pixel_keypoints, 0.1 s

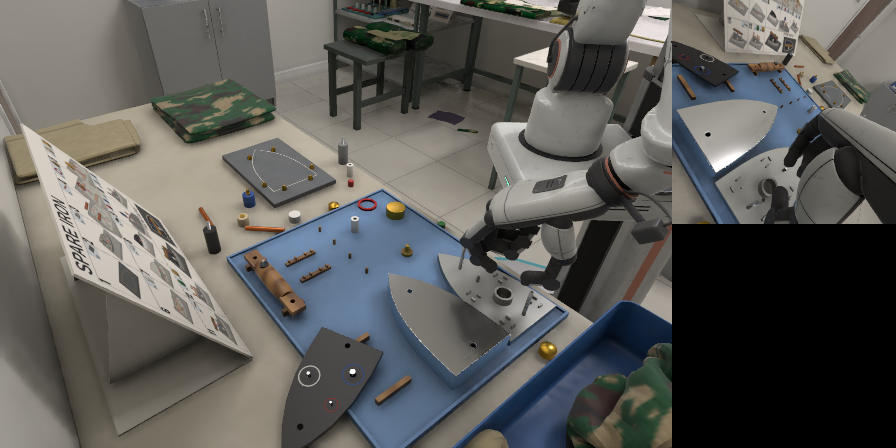R 266 82 675, 2 79 62, -86 -31 41, 18, tips 24 39 154, 24 95 157, 9 62 105, -14 57 94, -31 56 85. Base. Camera 551, -2 -79 -61

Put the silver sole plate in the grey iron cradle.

R688489506683588504655574506t500500500i500500500m500501500r500500500l501500500
